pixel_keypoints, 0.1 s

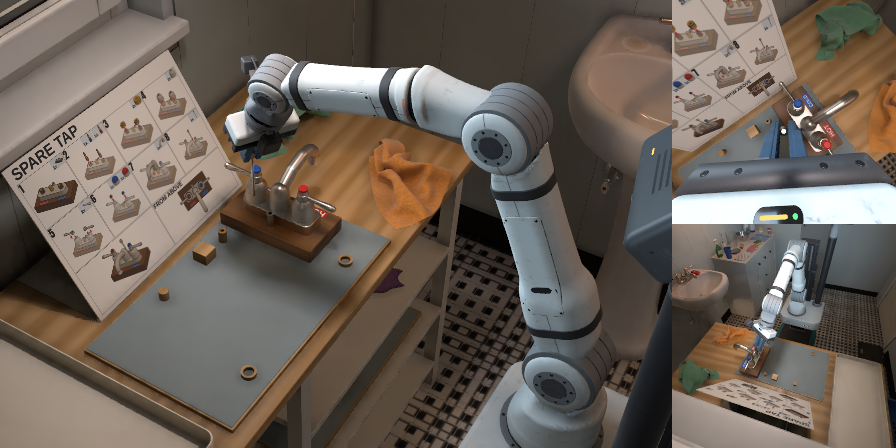R -144 -121 1620, -25 39 89, 87 -31 38, 11. Base. Camera 1215, 1 -74 -67

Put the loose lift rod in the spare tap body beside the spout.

R447340505426396504435390502 B500500500
